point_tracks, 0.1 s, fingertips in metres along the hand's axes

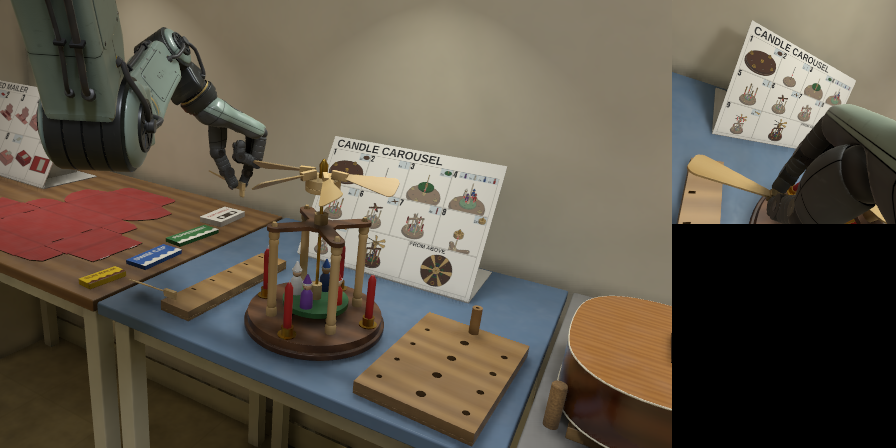R -182 -85 1065, -2 92 38, 87 -18 46, 0, tips 19 44 148, 22 66 150, 8 54 76, -13 52 68. Base. Camera 527, 7 -94 -34
0: (234.8, 114.4, 1.019)
1: (233.1, 178.7, 1.061)
2: (243.1, 177.2, 1.070)
3 thumb: (0.019, 0.044, 0.148)
4 index: (0.022, 0.066, 0.150)
5 middle: (0.008, 0.054, 0.076)
6 ring: (-0.013, 0.052, 0.068)
base: (0.000, 0.000, 0.000)

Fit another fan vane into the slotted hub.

0: (257.0, 92.4, 1.001)
1: (254.6, 158.6, 1.043)
2: (265.1, 157.7, 1.050)
3 thumb: (0.021, 0.058, 0.144)
4 index: (0.025, 0.052, 0.145)
5 middle: (0.008, 0.053, 0.077)
